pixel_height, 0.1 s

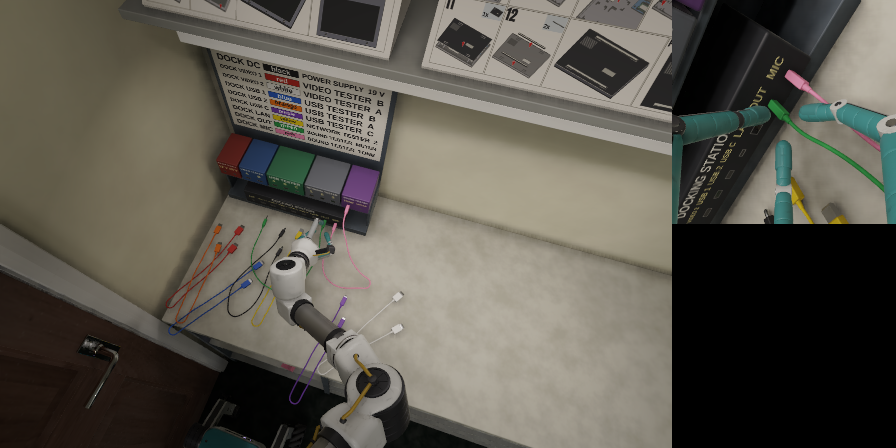R -40 1041 527, 24 62 75, -18 79 -59, 30, tips 0 -21 199, 19 11 200, -19 10 200. Base. Camera 1097, 1 88 47, 100 -1 0

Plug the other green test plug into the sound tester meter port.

R318229065500500500499t500500500i499500500m500501500 B500500500
